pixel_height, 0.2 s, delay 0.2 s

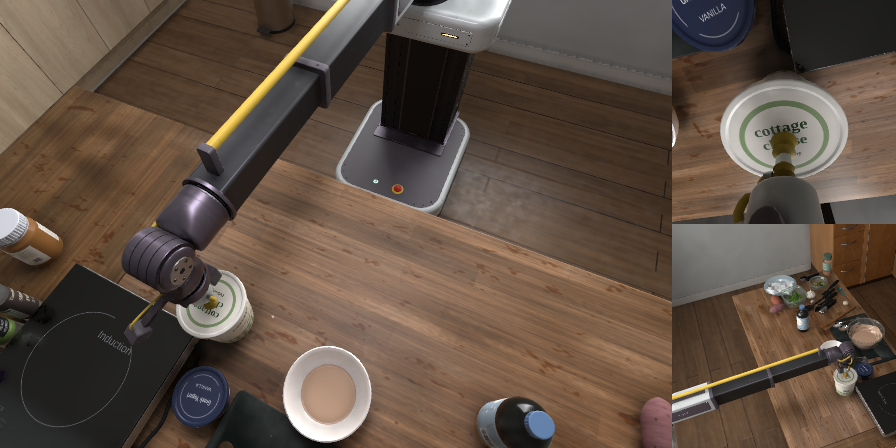R -245 629 191, 0 100 0, -90 0 43, 0. Camera 734, -5 88 47, 100 6 0

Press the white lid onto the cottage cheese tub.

R211302108500500500500
